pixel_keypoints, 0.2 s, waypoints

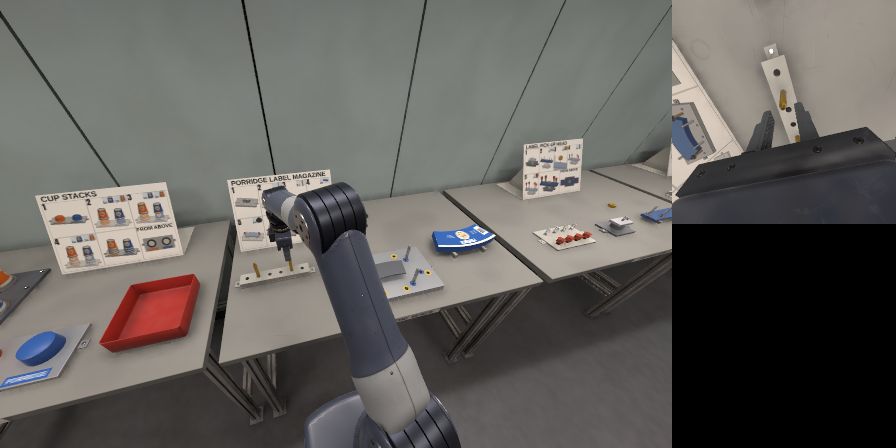R -170 103 786, 0 78 63, 24 61 -75, 32. Base. Head -14 39. Camera 1553, 0 -78 -63

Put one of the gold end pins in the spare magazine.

R448514527451543524452558526 B500500500
